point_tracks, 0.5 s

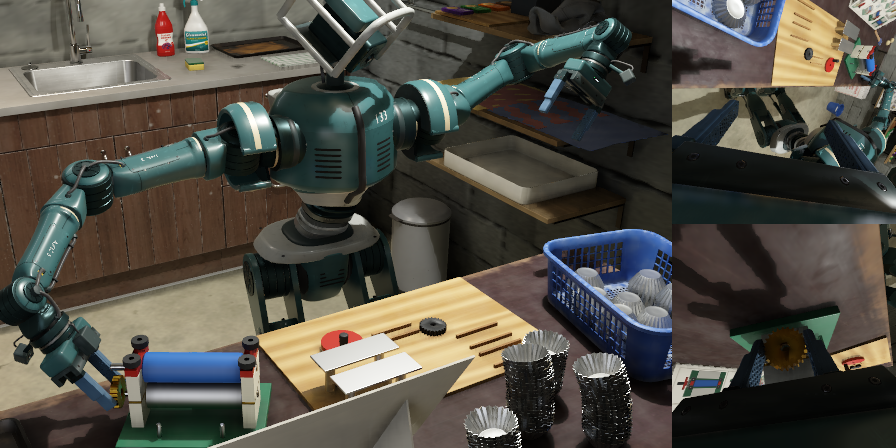R -365 272 1303, 59 73 33, 1 -42 91, 49. L 478 -217 1687, -51 86 1, -72 -42 -55, 110. Base. Camera 851, 0 -91 -42
0: (59.4, 339.4, 1.264)
1: (105.6, 403.0, 1.272)
2: (116.9, 377.3, 1.335)
10: (590.0, 71.5, 1.687)
11: (543.3, 105.0, 1.652)
12: (578.1, 135.3, 1.723)
base: (0.000, 0.000, 0.000)

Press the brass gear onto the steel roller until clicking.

0: (62.7, 340.5, 1.264)
1: (109.7, 402.1, 1.277)
2: (119.3, 379.9, 1.331)
10: (590.0, 71.6, 1.687)
11: (543.3, 105.0, 1.652)
12: (578.1, 135.3, 1.723)
